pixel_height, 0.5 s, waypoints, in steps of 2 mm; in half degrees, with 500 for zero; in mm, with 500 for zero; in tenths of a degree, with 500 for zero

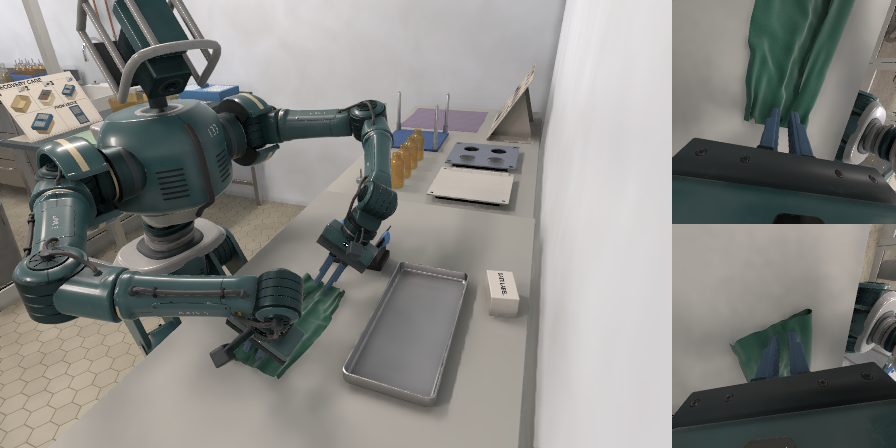R -163 531 546, -34 84 42, -79 -49 35, 13. L -50 532 736, -54 84 -3, -80 -49 35, 13. Base. Camera 1440, -2 48 88, 100 5 0

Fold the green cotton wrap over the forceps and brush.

R250343462493500483511 L323271462492500483511 B500500500
